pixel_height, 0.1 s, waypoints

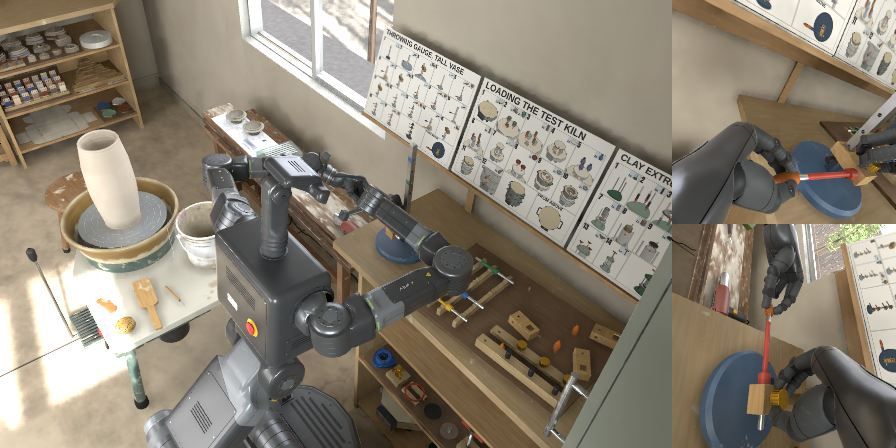R 175 1202 1327, 45 89 0, 0 0 100, 17, tips 15 33 124, 24 65 125, 6 64 125, -10 43 56, -22 42 51. L 98 1235 1467, 45 46 -76, -86 0 -51, 7, tips 15 -36 124, 23 -56 124, 7 -60 125, -10 -42 58, -22 -41 53. Base. Camera 1315, 0 67 74, 100 0 0

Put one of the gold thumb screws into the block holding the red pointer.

R392223113501500500486t502523491i498490497m500491496r499500500l501499501 L366203080500499500493t504476490i498508497m499512494r500499498l500499498 B500500500
